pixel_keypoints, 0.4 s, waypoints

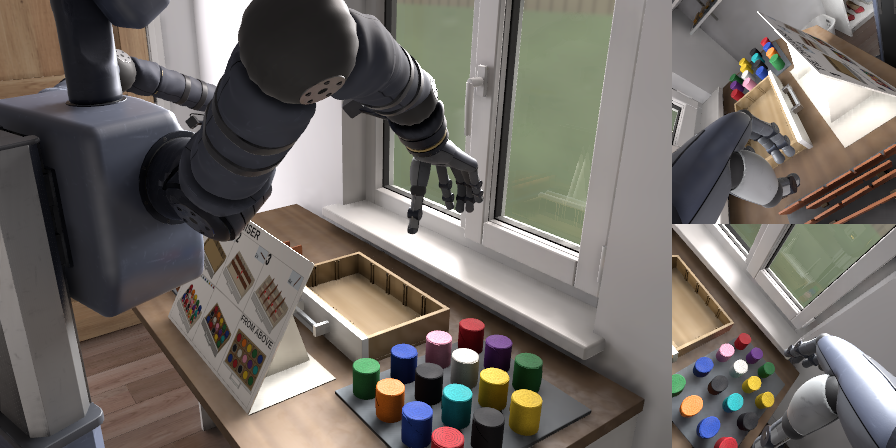R 148 -15 940, 2 93 38, 63 -30 71, 96, tips 15 -12 123, 21 106 124, 4 106 125, -13 107 122, -28 104 102. L -227 -82 1553, 2 92 38, -53 -31 79, 19, tips 15 -30 124, 24 -65 126, 6 -64 125, -10 -40 66, -21 -39 60. Camera 753, -2 -93 -38

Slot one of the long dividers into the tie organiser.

R601369495576504495617470495 L408379498408446499415453498t500500500i500500499m501500500r500500500l500500500
